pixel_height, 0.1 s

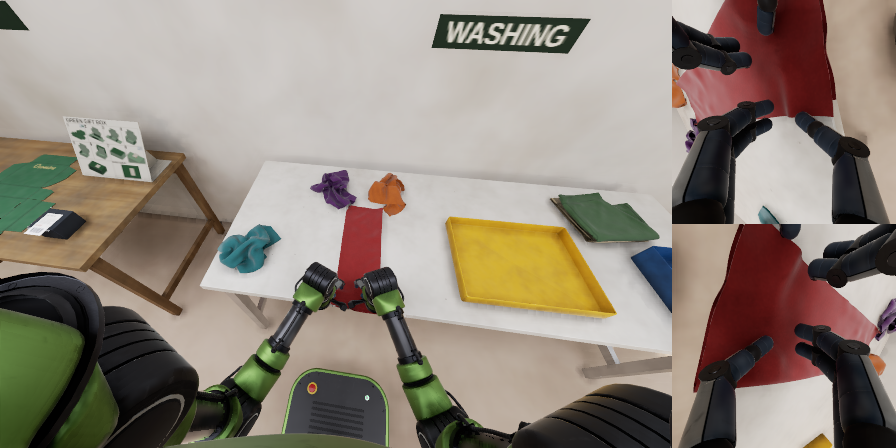R 95 821 329, -21 82 54, -30 -58 76, 23, tips 0 -21 146, 12 20 147, -12 20 147. L -1 816 328, 34 82 46, -48 58 -66, 24, tips 0 21 146, 12 -19 146, -12 -20 147. Base. Head 8 52. Camera 861, 0 79 61, 100 0 0

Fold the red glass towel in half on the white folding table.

R362289041498501503499t500500500i500499500m500500500 L334290044498500497499t500499500i500501500m500501500 B500500500
